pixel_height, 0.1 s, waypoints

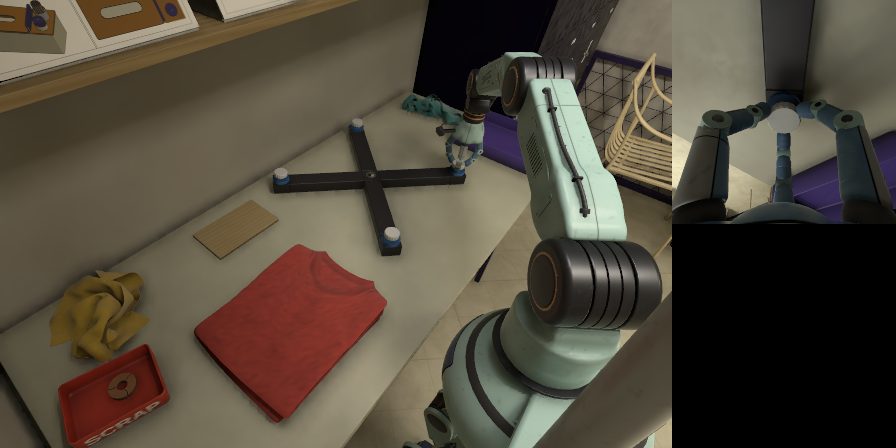R 407 693 995, 0 100 0, 36 1 93, 34, tips 0 -25 146, 22 12 146, -22 12 146. Base. Camera 761, 2 70 71, 100 -4 0

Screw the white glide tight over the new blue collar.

R458161069500579500486t500512495i485493494m513492494 B500500500
